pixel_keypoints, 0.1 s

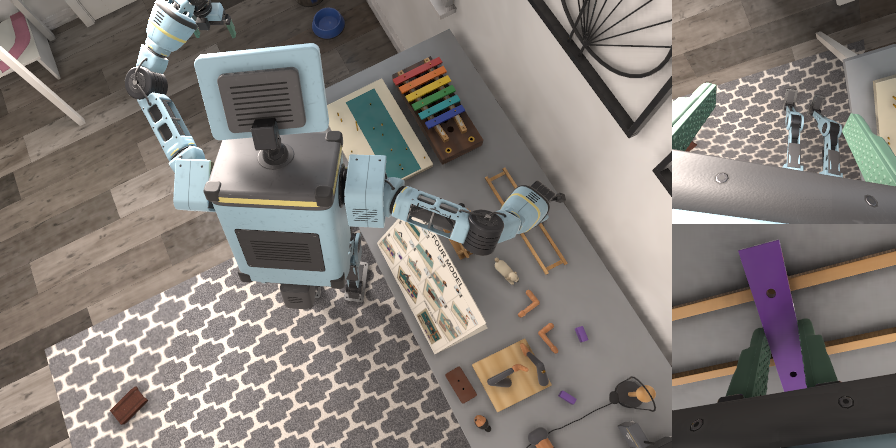R 637 -24 1923, 13 30 95, 42 85 -32, 25. L -388 -613 1846, 13 29 95, 99 5 -15, 110. Base. Camera 1926, -12 -30 -95

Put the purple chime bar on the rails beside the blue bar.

R696467488686479488692492490 L366179500
